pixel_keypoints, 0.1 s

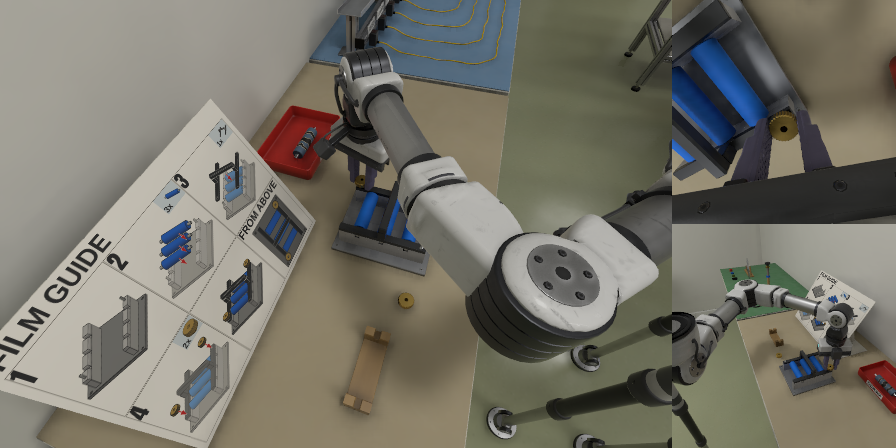R 52 -89 670, 4 56 83, -78 -50 38, 26. Base. Camera 576, -4 -56 -82

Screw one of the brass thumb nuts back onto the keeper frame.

R526363503527438507522428497 B500500500
